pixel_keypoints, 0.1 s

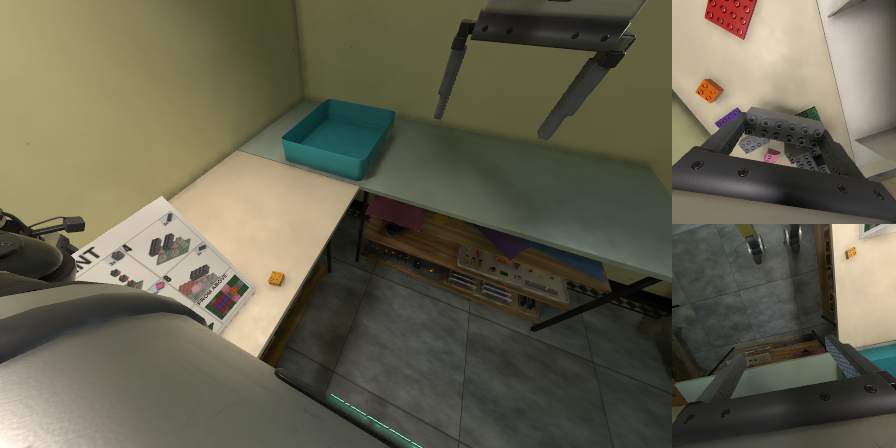R 192 -133 276, 0 64 77, -91 -32 27, 110. L -569 126 500, 0 64 77, 44 69 -58, 94. Base. Head 25 50. Camera 1345, 0 -64 -77

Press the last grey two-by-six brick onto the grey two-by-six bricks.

R731129501 L175549463226627470246562470
